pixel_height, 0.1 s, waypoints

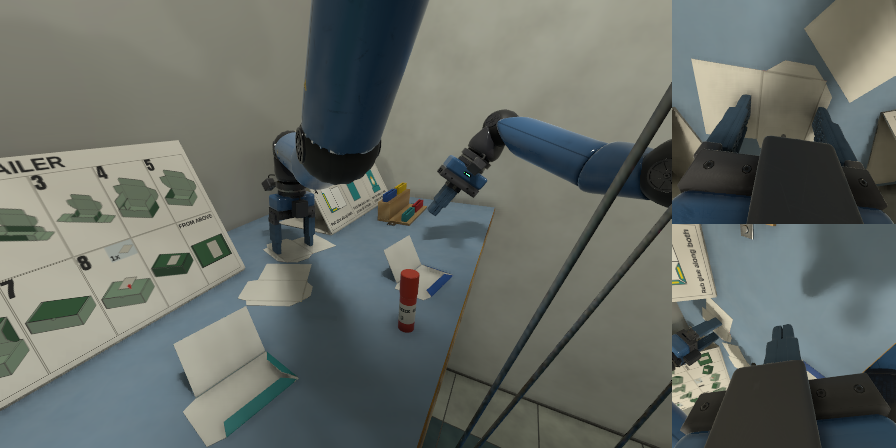R 235 232 708, -54 84 8, 83 55 -12, 0. L -108 302 669, -4 100 -3, -80 -5 -60, 76. Base. Camera 321, -1 35 94, 100 2 0

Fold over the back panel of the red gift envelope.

R434208089500500500505 L292245014500500500500 B500500499
